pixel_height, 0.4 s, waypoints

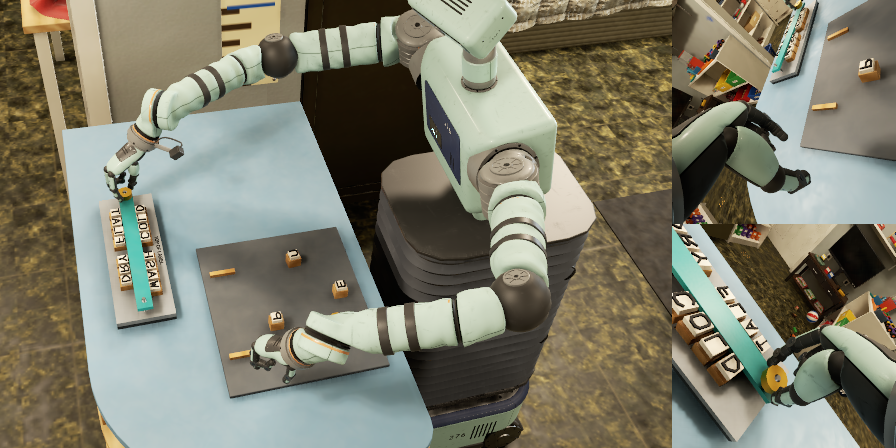R -344 1251 1263, -1 100 -1, -88 -1 -48, 8, tips 1 24 105, 25 52 106, 6 37 59. L -17 1203 805, 0 100 0, 90 0 -43, 27, tips 12 -12 104, 13 -67 105, 5 -36 62. Base. Camera 1308, 5 72 69, 100 -8 0

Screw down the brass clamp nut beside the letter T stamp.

R124191056500500500505t497496500i500506500m500500500 L271370105t500500500i500500500m500500500 B500500500
